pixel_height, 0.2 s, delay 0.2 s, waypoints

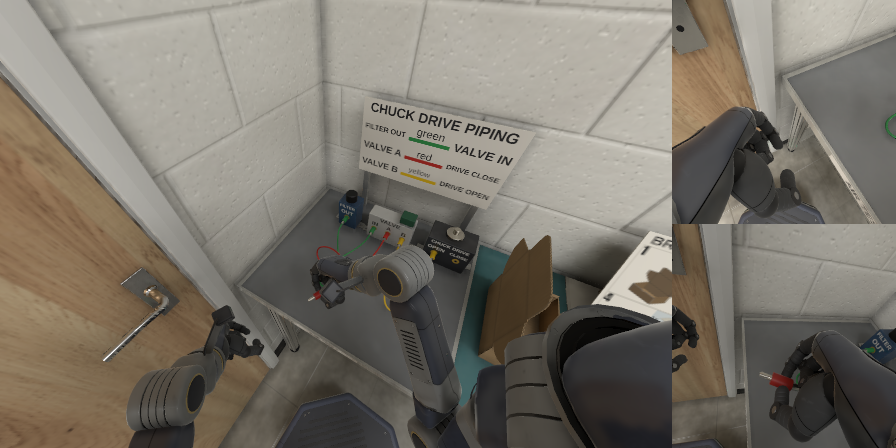R -33 502 238, -31 93 -18, -50 0 86, 3, tips 18 34 106, 19 58 108, 7 46 63, -11 43 55, -22 43 50. L -184 581 174, 54 81 24, 73 -30 -61, 15, tips 17 -26 106, 17 -68 107, 6 -43 74, -10 -40 66, -22 -39 59. Base. Camera 674, 0 74 67, 100 0 0

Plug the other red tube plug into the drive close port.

R322294173500504499498t501506497i501490495m500500500r501500501l500500500 L254337093500499501501t500500500m500500500r500500500l500500500 B500500500
